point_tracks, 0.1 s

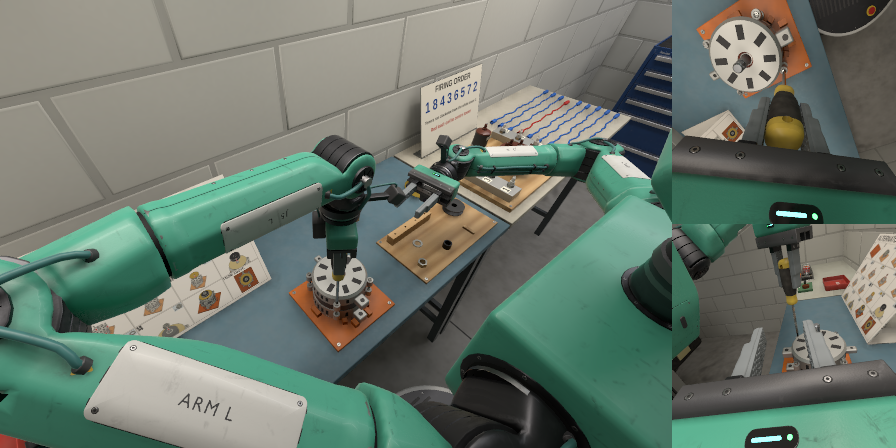R 162 -38 691, -67 56 -48, -74 -48 47, 42. L 4 68 583, -2 71 71, 6 71 -71, 31. Base. Camera 700, 1 -70 -71
0: (436.2, 179.1, 0.749)
1: (420.4, 212.2, 0.676)
2: (396.5, 199.4, 0.705)
10: (339.2, 212.2, 0.498)
11: (338.2, 270.4, 0.565)
12: (336.4, 248.7, 0.601)
base: (0.000, 0.000, 0.000)

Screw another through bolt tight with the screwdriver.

0: (436.1, 179.1, 0.749)
1: (420.3, 212.2, 0.676)
2: (396.4, 199.3, 0.705)
10: (339.2, 213.8, 0.499)
11: (334.7, 264.1, 0.578)
12: (339.5, 256.4, 0.591)
